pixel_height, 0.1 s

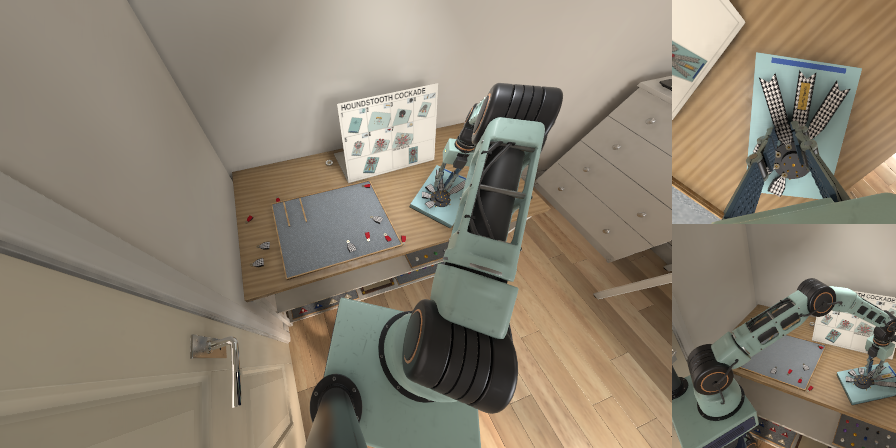R 423 676 600, 2 100 2, 98 -1 -22, 25. Base. Camera 731, 0 86 52, 100 0 0

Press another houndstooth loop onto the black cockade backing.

R441182053500500502475 B500500500
